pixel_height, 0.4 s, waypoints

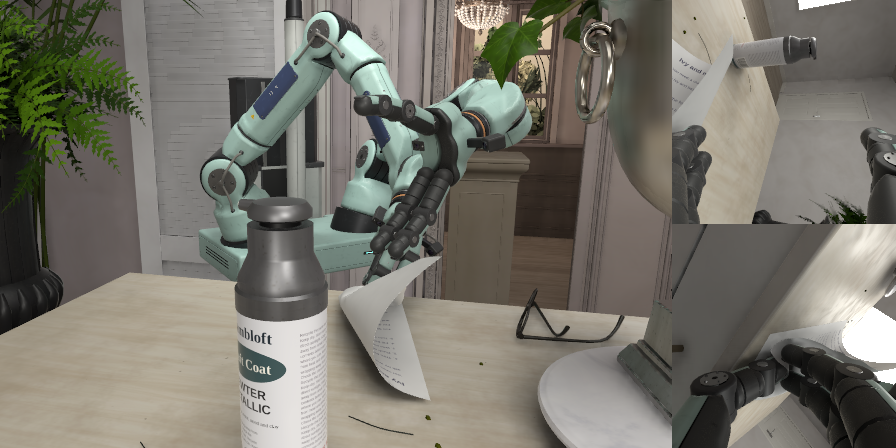R 68 271 768, -30 50 -81, 42 -69 -58, 0, tips 0 -7 177, 15 6 179, -15 7 179. L 55 87 651, -70 26 -67, -19 -97 -18, 152, tips 0 92 177, 15 -91 178, -15 -91 178. Camera 294, 0 22 98, 100 0 0

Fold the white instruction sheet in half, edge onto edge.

R379289022500500500500t500511495i500491496m500492497 L381206175500500500500t500500500i500500500m500500500
